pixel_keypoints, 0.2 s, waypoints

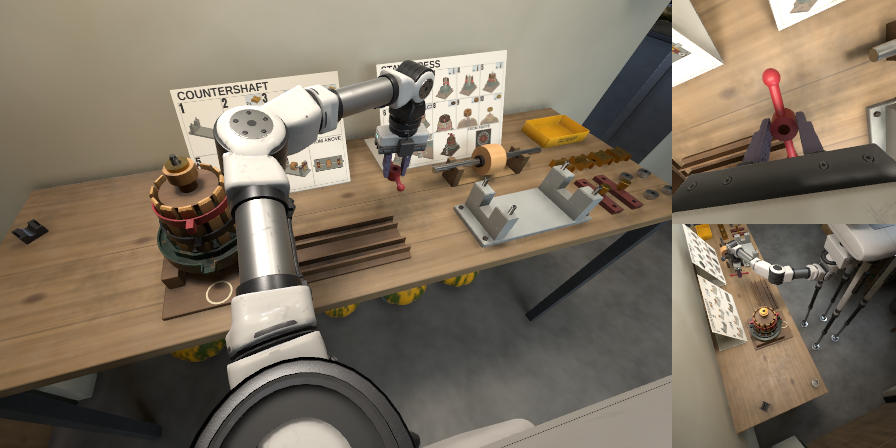R 150 -136 733, 0 64 77, 99 -10 9, 34. Base. Camera 1418, 0 -65 -76

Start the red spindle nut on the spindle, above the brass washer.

R545344439535411450543411443 B500500500
